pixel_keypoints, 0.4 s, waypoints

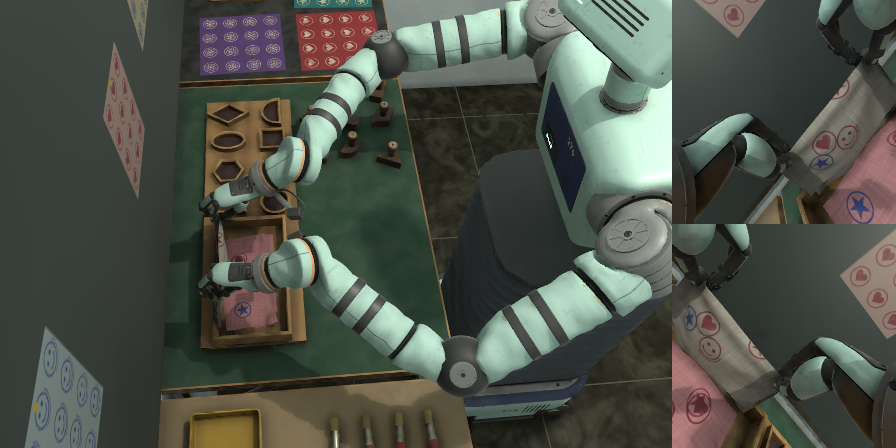R -216 -10 1159, -37 52 77, -91 -3 -42, 1, tips 11 38 102, 14 48 105, 3 54 104. L -204 119 1079, -37 52 77, 93 23 29, 0, tips 7 -39 101, 15 -44 105, 3 -51 104. Base. Camera 1095, 3 -53 -85

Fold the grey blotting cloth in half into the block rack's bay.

R410443512397495510389496512t504515493i502484493m500499500 L410556514t508487494i501513494m500501499 B500500500
